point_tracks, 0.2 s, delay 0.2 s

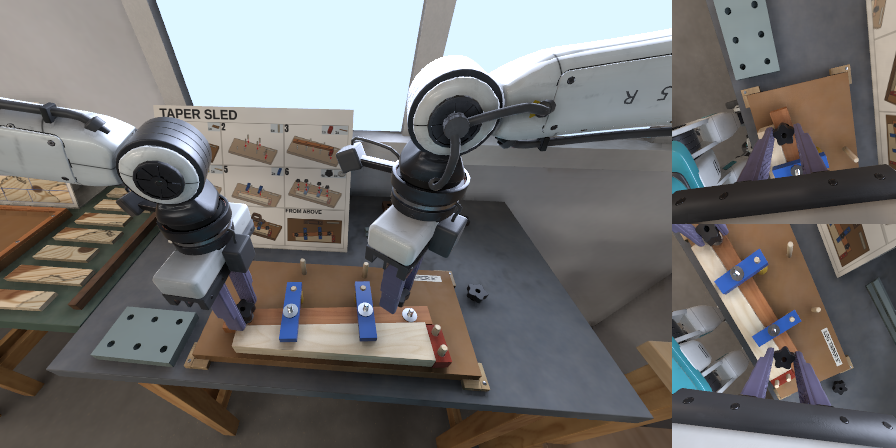R 89 100 372, 0 74 67, 63 -52 57, 34. L -148 135 401, 0 74 67, 15 -67 73, 34. Base. Camera 440, 0 -74 -67
0: (412.1, 232.8, 0.291)
1: (386.2, 304.4, 0.356)
2: (404.6, 279.3, 0.387)
10: (217.2, 259.7, 0.320)
11: (247.9, 293.5, 0.421)
12: (233.4, 325.0, 0.381)
base: (0.000, 0.000, 0.000)

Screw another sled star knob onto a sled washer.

0: (376.1, 236.5, 0.297)
1: (360.6, 304.9, 0.364)
2: (372.9, 282.0, 0.392)
10: (217.4, 260.0, 0.321)
11: (243.8, 303.0, 0.409)
12: (238.5, 314.5, 0.394)
